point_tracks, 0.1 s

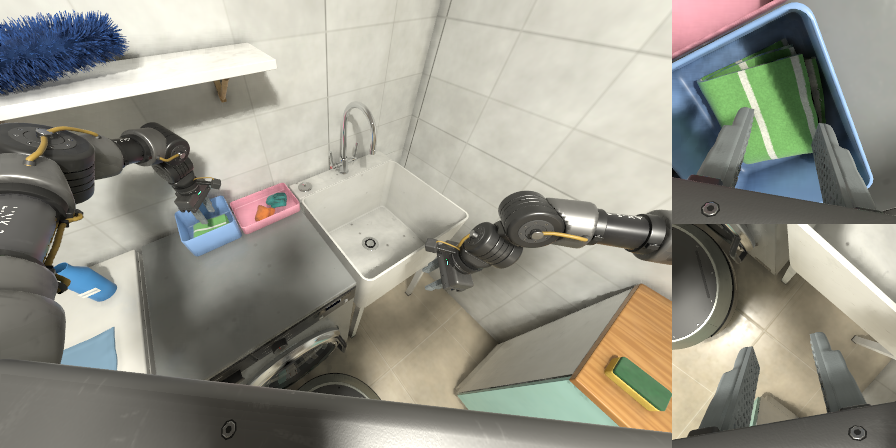R 257 150 618, -27 52 81, 8 -83 56, 40. L -450 -32 782, 0 62 78, -8 78 -62, 45. Base. Head 5 50. Camera 1006, 0 -64 -77
0: (459.5, 260.8, 0.521)
1: (429.8, 288.1, 0.602)
2: (426.6, 267.1, 0.635)
10: (188.6, 188.4, 0.689)
11: (202.0, 221.2, 0.762)
12: (210.2, 207.1, 0.803)
base: (0.000, 0.000, 0.000)
head: (0.089, 0.871)

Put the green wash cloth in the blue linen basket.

0: (459.5, 260.8, 0.521)
1: (429.8, 288.1, 0.601)
2: (426.6, 267.2, 0.635)
10: (190.6, 188.1, 0.692)
11: (201.7, 221.0, 0.764)
12: (212.7, 207.6, 0.805)
base: (0.000, 0.000, -0.001)
